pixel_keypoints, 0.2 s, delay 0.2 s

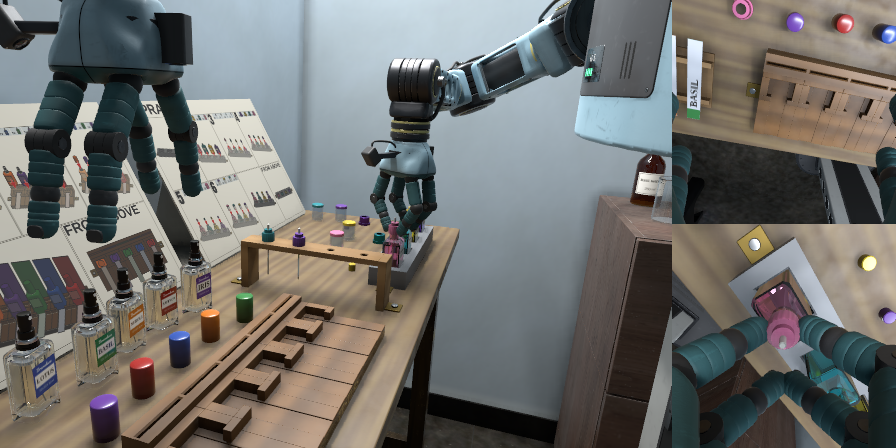R 107 0 796, -4 96 26, -64 -23 74, 13, tips 18 -15 131, 19 14 130, -19 5 130, -19 -5 130. L -149 -20 358, -4 96 27, 13 -26 96, 112, tips 19 66 131, 19 -66 131, -19 -66 131, -19 66 131. Base. Camera 301, 4 -96 -27

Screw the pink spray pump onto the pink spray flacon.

R574390485569505489568500483t500511496i500482492m500485492r500515492 L281191500 B500500500
